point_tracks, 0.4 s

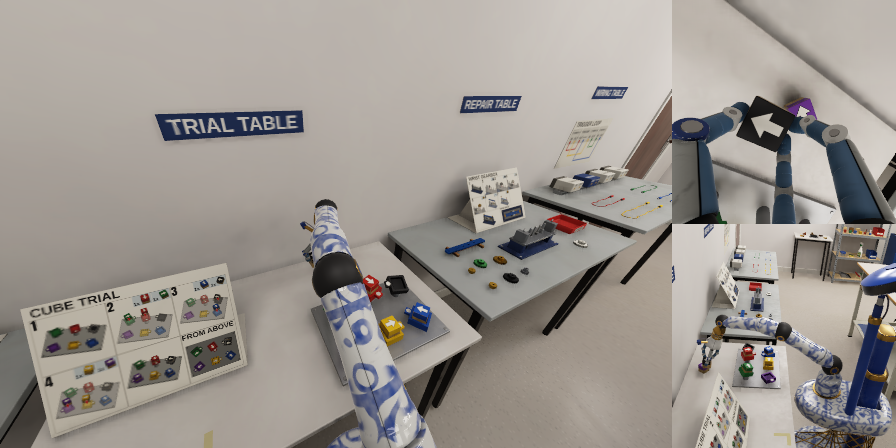R -64 124 903, -13 66 74, 89 -25 38, 36, tips 0 -51 146, 12 6 146, -12 6 146. Base. Camera 678, 0 -87 -50
0: (321.7, 235.2, 0.815)
1: (312.8, 255.9, 0.893)
2: (325.5, 251.6, 0.914)
3: (0.000, -0.051, 0.146)
4: (0.012, 0.006, 0.146)
5: (-0.012, 0.006, 0.146)
base: (0.000, 0.000, 0.000)

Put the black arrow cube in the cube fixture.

0: (336.8, 231.8, 0.778)
1: (329.6, 253.5, 0.859)
2: (339.3, 250.4, 0.872)
3: (0.000, -0.046, 0.146)
4: (0.011, 0.003, 0.146)
5: (-0.011, 0.003, 0.145)
